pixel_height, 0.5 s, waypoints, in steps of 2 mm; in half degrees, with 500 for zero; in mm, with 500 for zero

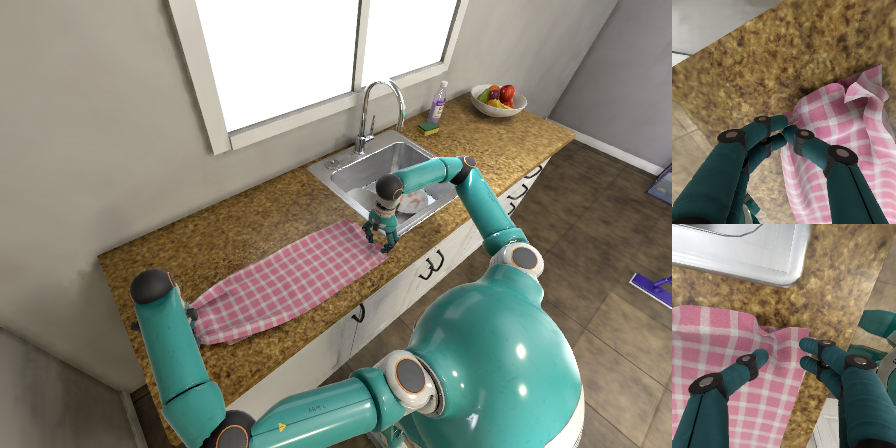R 173 769 615, 2 100 -2, 80 -3 -59, 34, tips 0 -26 145, 12 25 147, -12 25 147. L -311 749 284, 1 100 -3, -21 3 98, 0, tips 0 7 145, 12 -4 146, -12 -3 146. Camera 1722, 4 74 67, 100 -5 0

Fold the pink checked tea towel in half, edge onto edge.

R375246466500508501501t500500500i500501500m500500500 L191339486500500500501t500473483i500522487m500521487
